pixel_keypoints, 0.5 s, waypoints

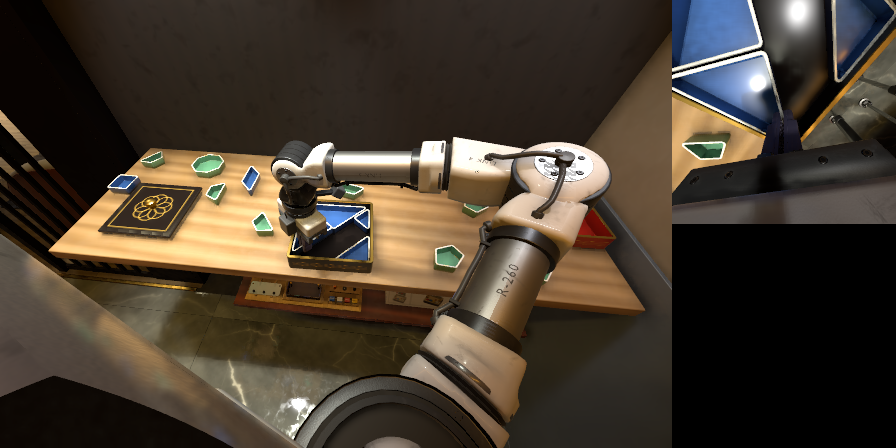R -71 48 643, 0 67 74, 64 57 -51, 3. Base. Head 28 48. Camera 555, 0 -67 -74

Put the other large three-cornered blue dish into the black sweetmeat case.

R464479518467529513471535519
